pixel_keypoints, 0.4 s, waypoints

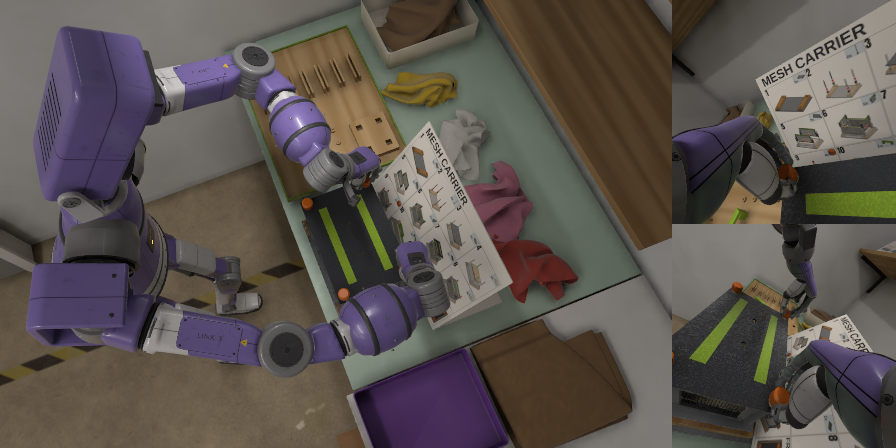R 158 103 1262, 5 35 94, -11 -93 35, 18, tips 15 30 124, 24 63 125, 6 62 125, -10 40 63. L 71 -105 1343, 5 34 94, -70 69 -21, 18, tips 15 -30 124, 24 -62 125, 6 -64 125, -10 -40 63. Base. Camera 1414, -5 -35 -94

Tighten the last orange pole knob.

R572543500566573502570559497t502518495i499492497m500493497r500500495 L528400500524437502532432497t502485495i499507498m500508497r500500496 B499500500
